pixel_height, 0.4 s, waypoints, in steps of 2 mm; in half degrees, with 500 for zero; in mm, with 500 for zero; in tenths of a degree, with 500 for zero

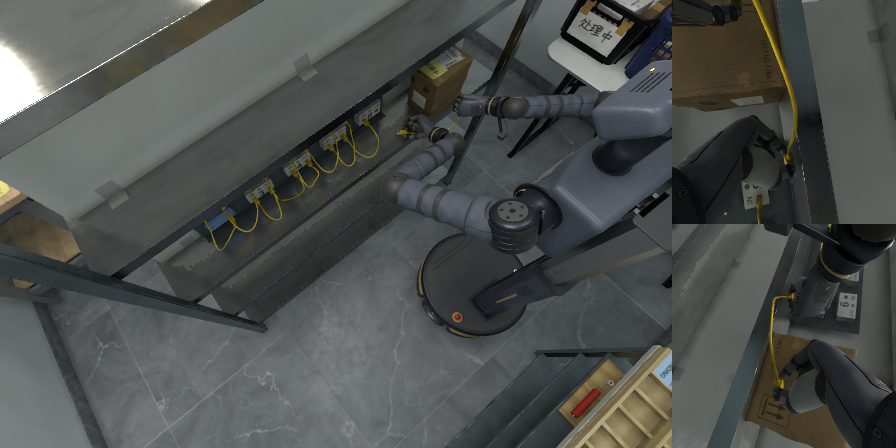R 386 1070 886, -14 57 81, -98 0 -18, 3, tips 15 34 124, 16 58 125, 7 45 63, -11 43 56, -22 42 51. L 185 1112 801, -80 57 17, -13 10 -99, 3, tips 15 -34 124, 16 -60 126, 6 -43 71, -10 -40 63, -21 -40 56. Base. Camera 2026, -7 93 36, 100 8 0

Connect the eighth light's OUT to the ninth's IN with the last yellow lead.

R458103478500499500497t501514495i502486495m500500500r500500500l501500500 L405129468493521502497t501493498i501506498m500500495r500499497l500500498 B501500500
